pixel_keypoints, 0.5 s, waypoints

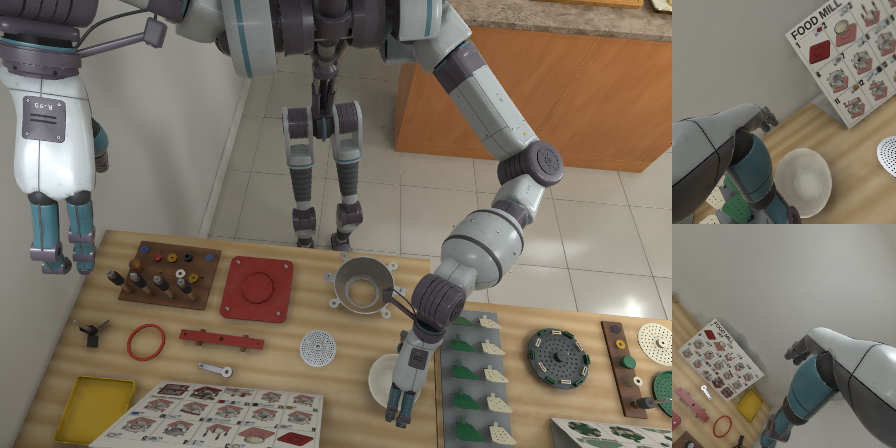R -307 -18 492, -30 47 83, 9 88 -47, 119, tips 21 -14 152, 30 130 154, 6 130 155. L 145 352 922, -5 49 87, 22 -84 49, 119, tips 21 35 140, 30 -150 140, 6 -151 141. Base. Camera 1113, 3 -50 -87

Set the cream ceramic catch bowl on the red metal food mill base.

R227387500t500500500i500500500 L567716557561687549553775553t500500500i500500500m500500500 B500500500
